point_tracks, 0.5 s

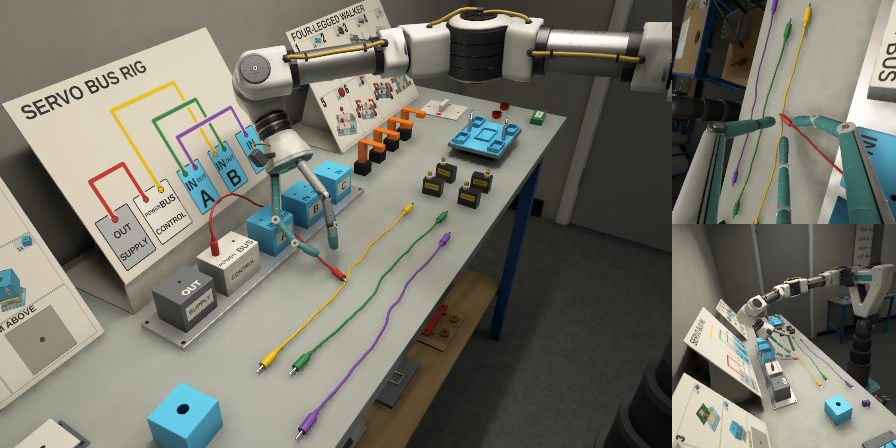R -16 35 920, 41 91 1, -46 20 87, 30, tips 0 -22 200, 19 11 199, -18 10 200. Base. Camera 610, -1 -82 -57
0: (296.5, 179.0, 0.919)
1: (332.0, 241.3, 0.899)
2: (319.0, 246.1, 0.942)
3: (0.000, -0.022, 0.200)
4: (0.019, 0.011, 0.199)
5: (-0.018, 0.010, 0.200)
base: (0.000, 0.000, 0.000)

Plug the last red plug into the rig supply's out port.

0: (298.1, 182.2, 0.921)
1: (333.5, 244.5, 0.900)
2: (320.4, 249.1, 0.944)
4: (0.018, 0.010, 0.200)
5: (-0.019, 0.010, 0.200)
